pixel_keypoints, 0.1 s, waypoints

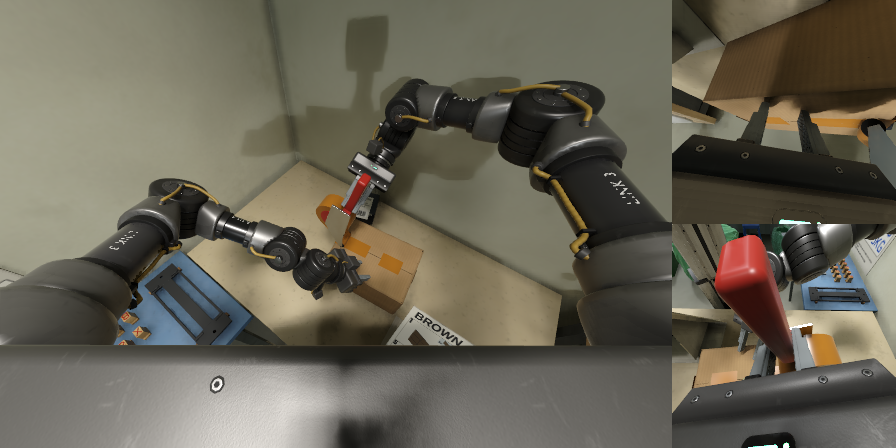R 37 -47 570, -53 84 10, -84 -54 7, 22. L 77 139 671, 62 17 77, -42 -75 51, 40. Base. Head 0 56. Camera 784, 0 -56 -83

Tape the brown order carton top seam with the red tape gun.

R560425480536489482530482478 L500567511520556510528582510 B500500500 E501500
